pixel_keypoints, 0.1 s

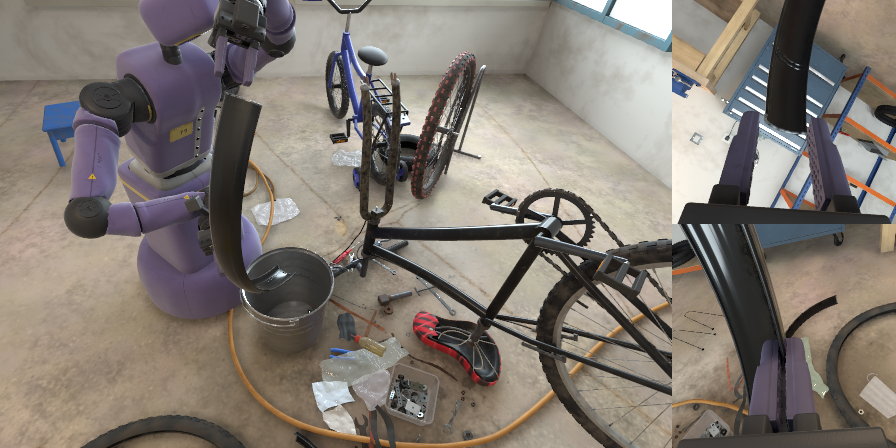R -215 86 719, 33 77 -55, -94 30 -15, 3. L -149 -222 545, -7 99 -14, 85 13 50, 31. Camera 1158, 3 -73 -68

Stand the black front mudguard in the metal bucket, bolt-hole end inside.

R379494500392563499383567500 L404168480411288477378272481
